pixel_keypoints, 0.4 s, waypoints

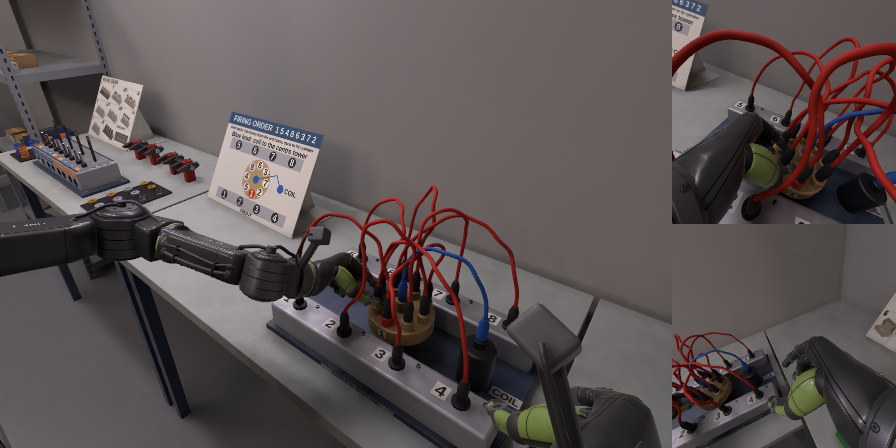R 177 160 356, -12 19 97, 98 -12 15, 32, tips 15 14 124, 15 79 125, 7 43 74, -10 40 66, -22 40 59. L 71 125 720, 80 56 22, -12 50 -86, 12, tips 15 -27 124, 15 -65 125, 7 -43 74, -10 -40 66, -21 -39 60. Base. Camera 602, -2 -86 -50

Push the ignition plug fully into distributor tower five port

R817843501667774499723756502t500500500i500501500m500500500r500500499l500500500 L487547497539608503540595494t500495500i501506500m500499500r500500500l499500499 B501500500
